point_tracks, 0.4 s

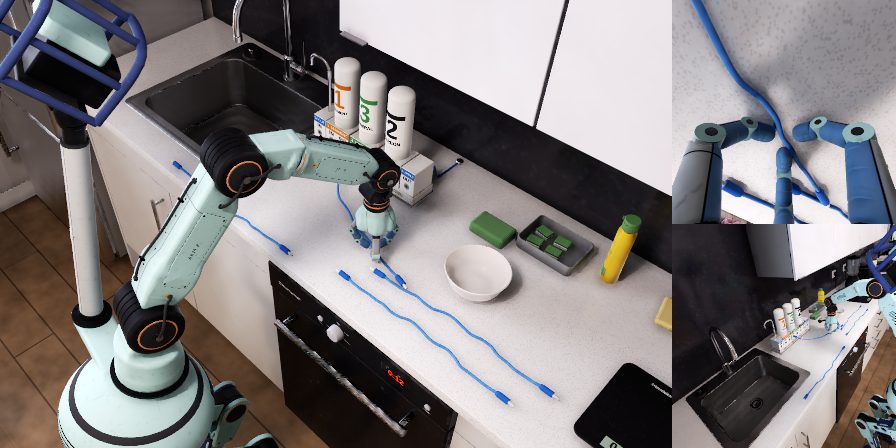R 91 62 1593, 0 71 70, 87 35 -35, 22, tips 0 -19 133, 17 9 132, -17 10 132. Base. Camera 2080, 0 -71 -71
0: (374.9, 212.9, 1.508)
1: (364.8, 245.6, 1.600)
2: (380.5, 252.0, 1.585)
3: (0.000, -0.019, 0.133)
4: (0.017, 0.009, 0.132)
5: (-0.017, 0.010, 0.132)
base: (0.000, 0.000, 0.000)

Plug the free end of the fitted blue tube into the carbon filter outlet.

0: (385.9, 216.0, 1.499)
1: (375.6, 248.1, 1.592)
2: (391.0, 255.3, 1.576)
4: (0.017, 0.010, 0.132)
5: (-0.016, 0.010, 0.133)
